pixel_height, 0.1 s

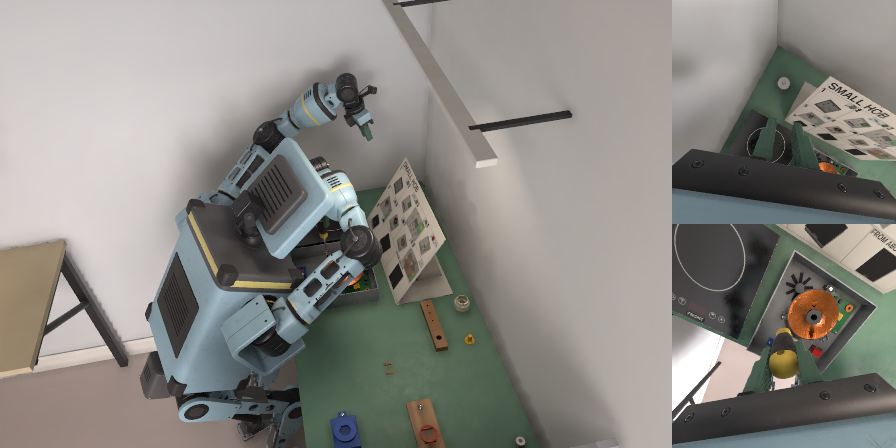R -143 1231 1324, 0 100 0, 77 0 -63, 31. L 21 1101 1605, 27 96 12, 44 -1 -90, 22. Base. Camera 1454, -5 68 73, 100 8 0

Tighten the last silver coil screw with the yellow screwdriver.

R321220223499442500491 L366134353 B500500500
